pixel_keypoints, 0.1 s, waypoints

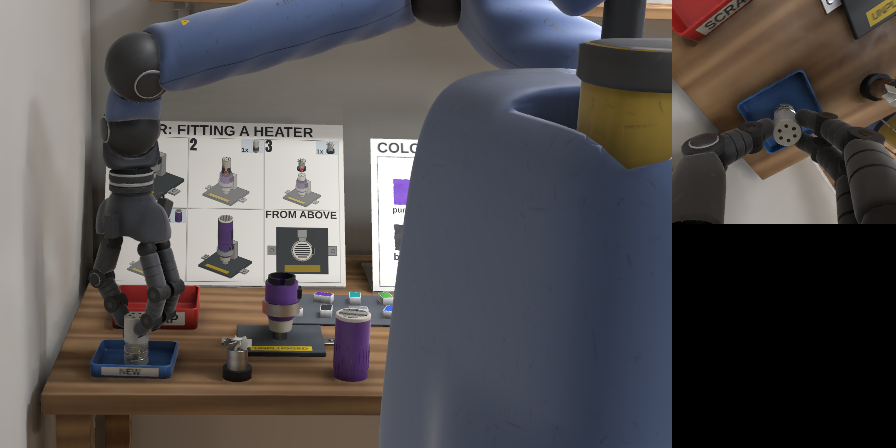R -279 128 1553, -2 97 23, 86 13 -49, 21, tips 0 -22 175, 15 22 177, -15 23 178. Camera 584, 4 -97 -24

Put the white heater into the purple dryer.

R297500499292623496307628501t500523490i500481494m500478492
